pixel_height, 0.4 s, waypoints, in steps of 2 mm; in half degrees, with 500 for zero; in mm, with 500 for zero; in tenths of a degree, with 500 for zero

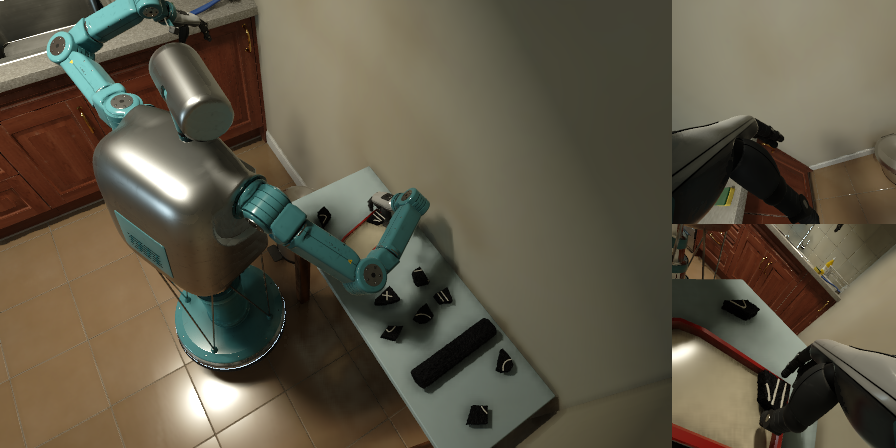R 215 1219 771, 0 100 0, -58 0 82, 37, tips 15 11 124, 16 82 126, 6 44 74. L -397 926 1206, 0 100 0, -58 0 -82, 96, tips 15 12 123, 21 -106 124, 4 -106 125. Base. Camera 2055, 5 86 52, 100 -6 0

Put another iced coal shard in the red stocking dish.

R381211437501501499499t500500500i500499500m500500500
